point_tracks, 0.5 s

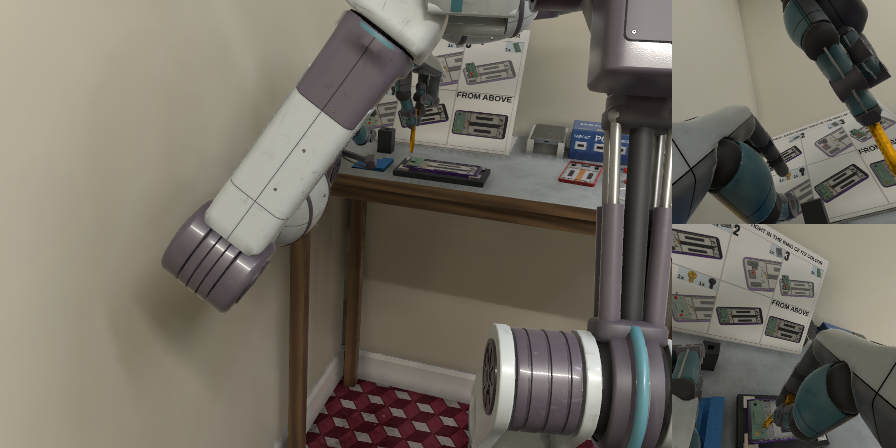R 157 -211 1413, -2 88 48, 74 -31 60, 0, tips 21 50 152, 25 67 154, 9 56 79. L 73 -218 1521, 43 5 90, 1 100 -6, 12, tips 22 -35 154, 23 -82 155, 9 -54 92. Base. Camera 1254, 3 -93 -37
0: (418.2, 57.4, 1.356)
1: (410.3, 118.2, 1.407)
2: (417.0, 116.0, 1.419)
3: (0.021, 0.050, 0.152)
4: (0.025, 0.067, 0.154)
5: (0.009, 0.056, 0.079)
10: (346.1, 110.5, 1.412)
11: (369.2, 128.9, 1.520)
12: (369.0, 113.9, 1.522)
13: (0.022, -0.035, 0.154)
14: (0.023, -0.082, 0.155)
15: (0.009, -0.054, 0.092)
base: (0.000, 0.000, 0.000)

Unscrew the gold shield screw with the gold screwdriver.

0: (421.0, 59.0, 1.358)
1: (411.6, 119.8, 1.407)
2: (415.8, 117.0, 1.423)
3: (0.026, 0.065, 0.147)
4: (0.028, 0.050, 0.147)
10: (346.0, 110.6, 1.413)
11: (369.2, 129.0, 1.520)
12: (369.0, 113.8, 1.522)
15: (0.009, -0.054, 0.093)
